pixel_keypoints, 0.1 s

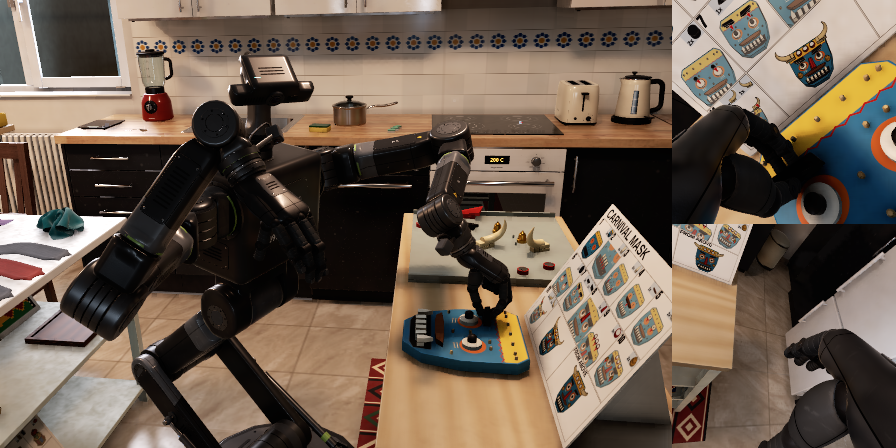R -70 56 901, 3 94 34, 82 17 -54, 96, tips 15 -12 123, 21 106 124, 4 106 125, -13 107 122, -28 104 102. L 312 178 1243, 3 94 34, -97 -6 25, 9, tips 15 -36 124, 24 -60 125, 6 -59 125, -10 -42 56, -22 -42 51. Base. Camera 651, -3 -94 -34

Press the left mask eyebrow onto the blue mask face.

R448440500 L652555503644634502653635504t503481493i498510496m500509496r500500500l501500500 B500500500
